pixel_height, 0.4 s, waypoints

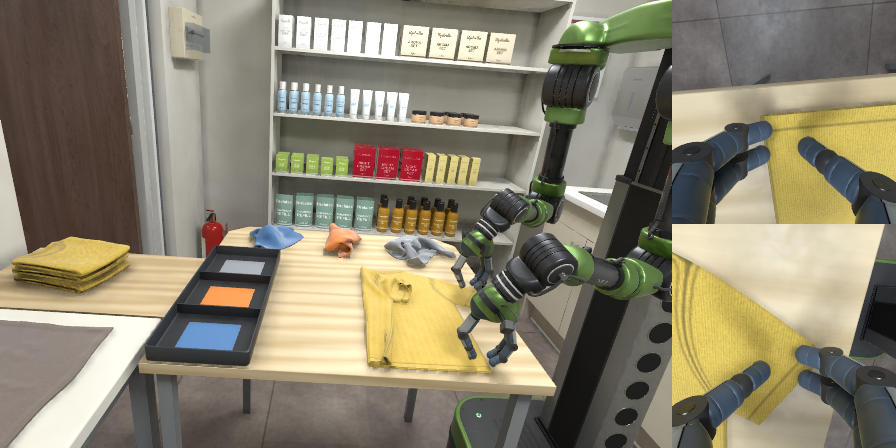R 410 502 986, 0 100 0, 98 0 21, 21, tips 0 -20 145, 12 18 146, -12 18 146. L 339 502 672, 0 100 0, -99 0 17, 21, tips 0 20 145, 12 -18 147, -12 -18 147. Base. Camera 534, 3 34 94, 100 -8 0

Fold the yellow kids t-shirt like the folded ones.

R468286018500500500505t500498500i500503500m500503500 L481359017500500500504t500502500i500498500m500498500 B500500500
